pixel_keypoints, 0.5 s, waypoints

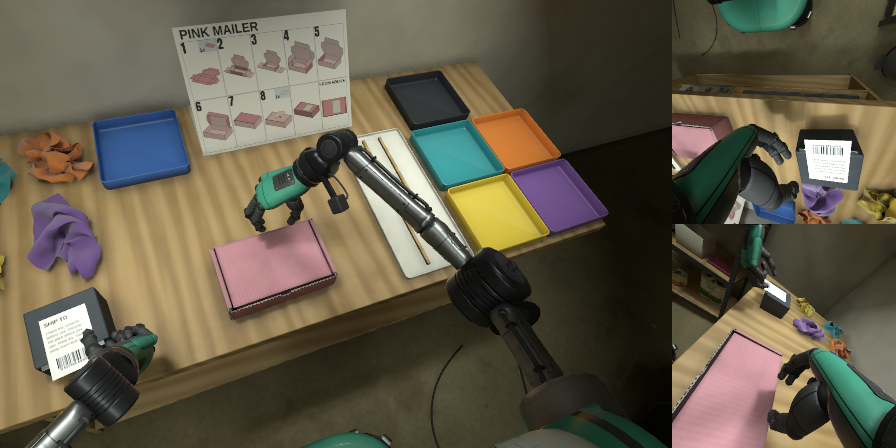R -120 -4 827, -13 52 84, -96 13 -23, 43, tips 15 18 124, 24 76 125, 6 76 125, -10 40 66, -21 39 60. L -385 189 681, -74 -34 57, -42 -44 -80, 31, tips 15 -24 125, 24 -70 126, 6 -70 125, -10 -40 66, -21 -39 60. Base. Camera 1654, 13 -52 -84

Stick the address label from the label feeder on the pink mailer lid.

R440442500455492500424498500t500500500i500500500m500500500r500500500l500500500 L265840527236730498252743506t500500500i500500500m500500500r500500500l500500499
